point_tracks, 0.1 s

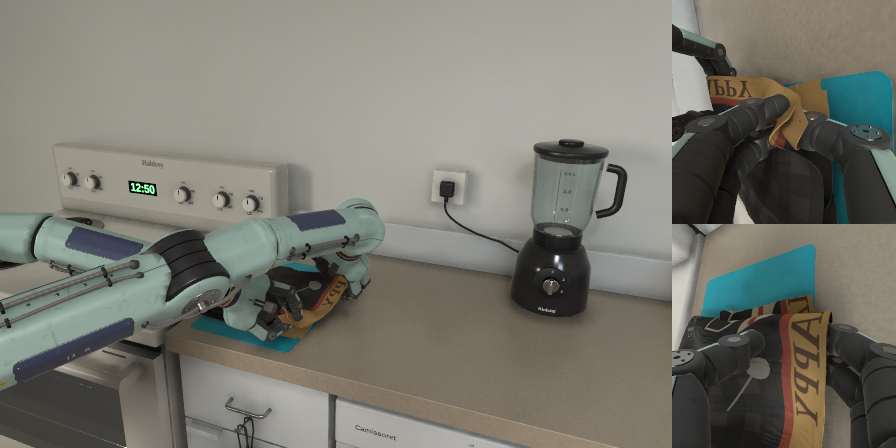R -1 123 1223, -15 43 89, 78 61 -16, 36, tips 0 -30 177, 15 28 178, -15 28 178. L -97 188 1095, 54 37 76, -30 92 -24, 0, tips 0 10 176, 15 -4 177, -15 -6 178. Camera 569, 1 -95 -32
0: (342.9, 257.3, 1.116)
1: (325.0, 269.1, 1.228)
2: (343.9, 284.2, 1.219)
3: (0.000, -0.030, 0.177)
4: (0.015, 0.028, 0.178)
5: (-0.015, 0.028, 0.178)
10: (249.3, 299.5, 1.004)
11: (286.3, 319.5, 1.093)
12: (289.4, 310.1, 1.097)
13: (0.000, 0.010, 0.176)
14: (0.015, -0.004, 0.177)
15: (-0.015, -0.006, 0.178)

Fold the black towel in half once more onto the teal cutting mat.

0: (350.5, 257.0, 1.101)
1: (331.0, 268.5, 1.213)
2: (351.3, 284.7, 1.203)
3: (0.000, -0.031, 0.177)
4: (0.015, 0.030, 0.178)
5: (-0.015, 0.030, 0.178)
10: (249.3, 299.6, 1.004)
11: (286.3, 319.5, 1.093)
12: (289.4, 310.1, 1.097)
13: (0.000, -0.013, 0.164)
14: (0.015, 0.010, 0.169)
15: (-0.015, 0.014, 0.168)
